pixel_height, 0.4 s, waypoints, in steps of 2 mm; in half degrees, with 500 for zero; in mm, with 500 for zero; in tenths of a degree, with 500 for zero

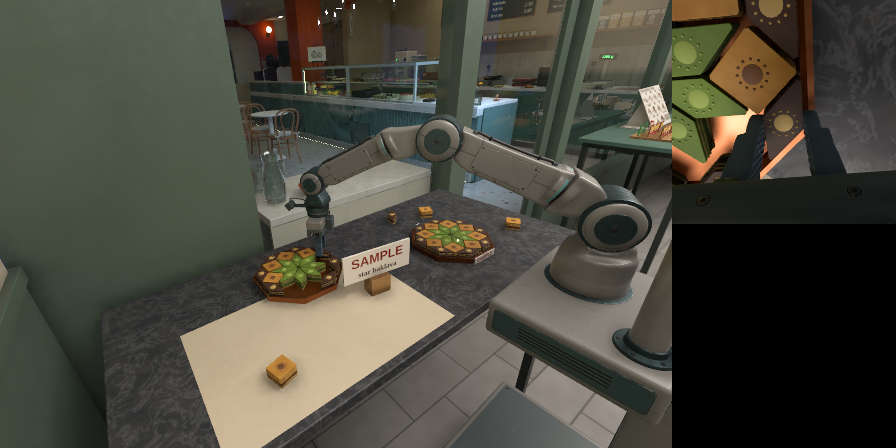R -77 518 882, -1 100 0, 18 0 98, 30. Base. Camera 1415, -3 44 90, 100 6 0

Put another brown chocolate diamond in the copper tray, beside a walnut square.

R320248449500502500515 B499500500
